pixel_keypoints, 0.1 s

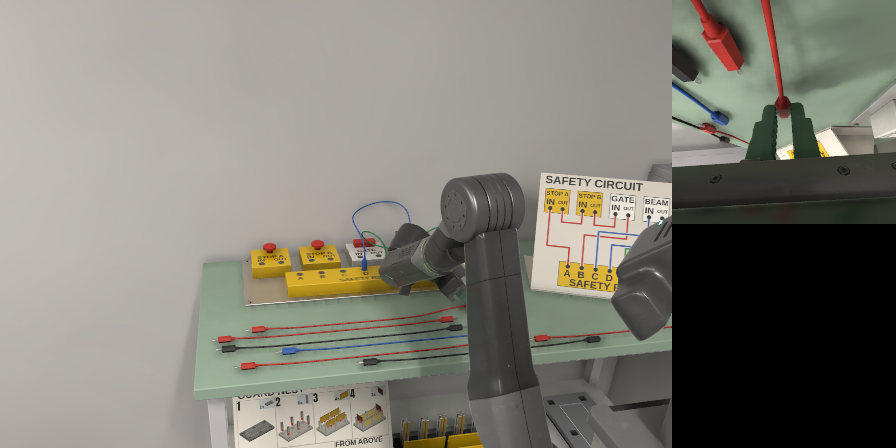R 316 181 1315, 68 61 39, -15 -41 90, 13. Base. Camera 1575, 2 -91 -41

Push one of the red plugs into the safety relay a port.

R597551490627602496625595487 B500500500
